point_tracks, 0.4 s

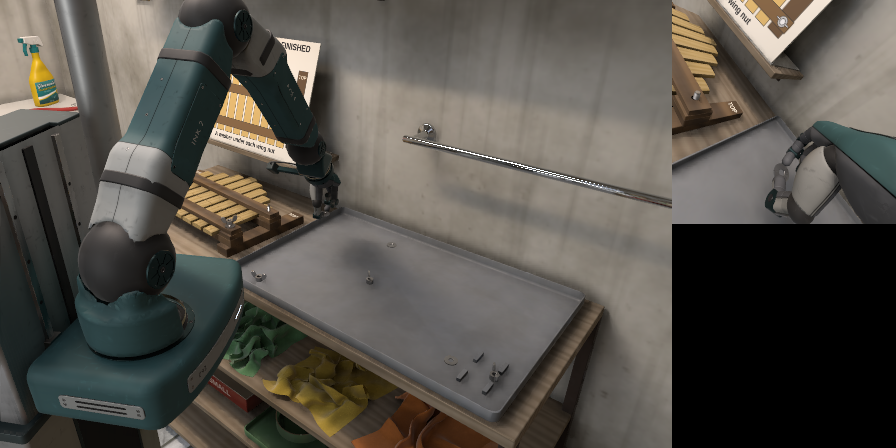R -25 -20 1245, 0 89 46, 43 -41 80, 9, tips 18 29 107, 18 62 108, 6 45 64. Base. Camera 650, 0 -89 -46
0: (323.9, 166.5, 1.190)
1: (321.5, 217.1, 1.233)
2: (327.0, 212.2, 1.256)
3: (0.018, 0.029, 0.107)
4: (0.018, 0.062, 0.108)
5: (0.006, 0.045, 0.064)
base: (0.000, 0.000, 0.000)

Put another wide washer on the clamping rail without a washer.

0: (280.3, 156.1, 1.245)
1: (281.1, 204.2, 1.292)
2: (283.8, 200.8, 1.309)
3: (0.017, 0.031, 0.105)
4: (0.019, 0.057, 0.106)
